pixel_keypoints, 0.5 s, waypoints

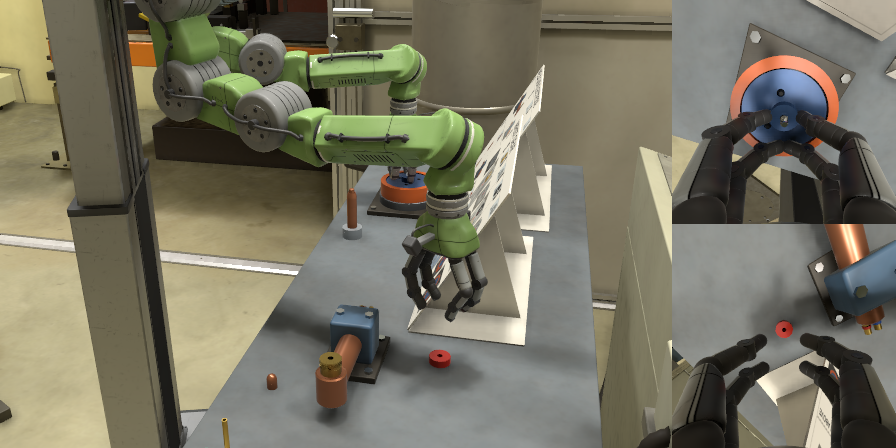R 161 117 1157, 2 91 41, -73 -27 63, 36, tips 19 -26 147, 18 26 147, -18 26 147, -18 -26 147. L 149 -112 1758, 0 91 42, 10 41 -91, 24, tips 18 19 146, 18 -20 146, -18 -5 142, -18 6 141. Base. Camera 699, -2 -91 -41

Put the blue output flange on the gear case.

R608507500621624499589604501t500500500i500500500m500500500r500500500 L564345498565426496561414500t500503500i500497500m500496500r500504501 B500500500
